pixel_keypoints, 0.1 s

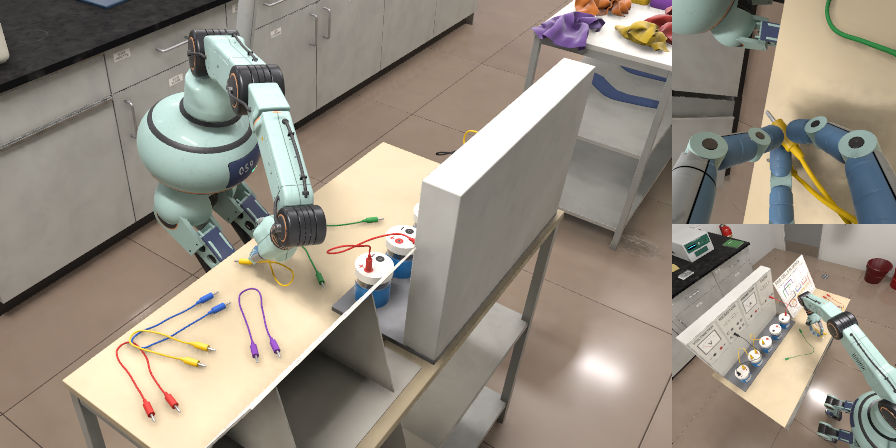R -155 46 1479, -37 17 91, 32 95 -4, 7, tips 0 -9 144, 12 4 145, -11 3 145. Base. Camera 984, 2 -79 -61

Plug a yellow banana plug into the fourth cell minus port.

R447507496427517496430530495t500502499i490497495m509498495 B500500500
